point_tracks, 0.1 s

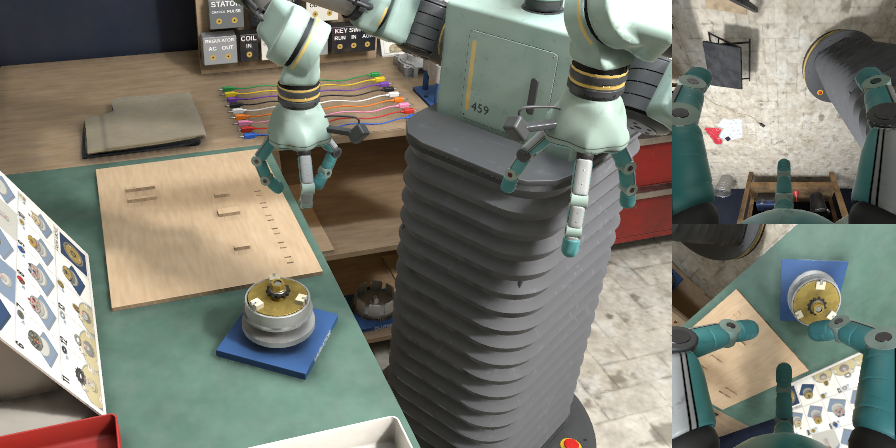R -55 -46 1143, -2 84 54, -74 36 -57, 53, tips 0 -36 138, 29 17 136, -29 17 137. L 278 -20 904, -2 84 54, -73 -38 56, 142, tips 0 82 147, 71 -41 147, -71 -41 147. Base. Camera 1601, 2 -84 -54
0: (298.2, 119.8, 1.078)
1: (317.1, 184.5, 1.164)
2: (280.1, 200.5, 1.122)
3: (0.000, -0.036, 0.138)
4: (0.029, 0.017, 0.136)
5: (-0.029, 0.017, 0.137)
10: (587.8, 114.3, 0.839)
11: (509.2, 182.4, 0.950)
12: (632.2, 232.9, 0.858)
13: (0.000, 0.082, 0.147)
14: (0.071, -0.041, 0.147)
15: (-0.071, -0.041, 0.147)
base: (0.000, 0.000, 0.000)

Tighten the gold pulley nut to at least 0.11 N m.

0: (279.5, 164.5, 1.068)
1: (297.5, 231.5, 1.142)
2: (264.1, 239.4, 1.122)
3: (0.000, -0.025, 0.133)
4: (0.020, 0.012, 0.133)
5: (-0.021, 0.012, 0.132)
10: (587.6, 114.7, 0.838)
11: (509.0, 182.8, 0.949)
12: (632.1, 233.3, 0.858)
